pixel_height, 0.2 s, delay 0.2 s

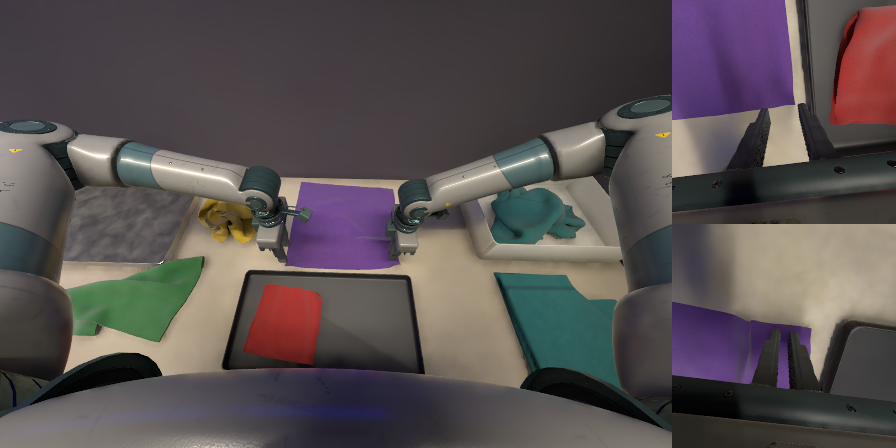R 174 660 341, 0 100 0, -3 0 -100, 12. L -148 609 324, 0 100 0, -4 0 -100, 40. Base. Camera 674, 0 82 57, 100 0 0

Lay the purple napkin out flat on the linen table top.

R393252031501500500519 L288252048502500500496 B500500500
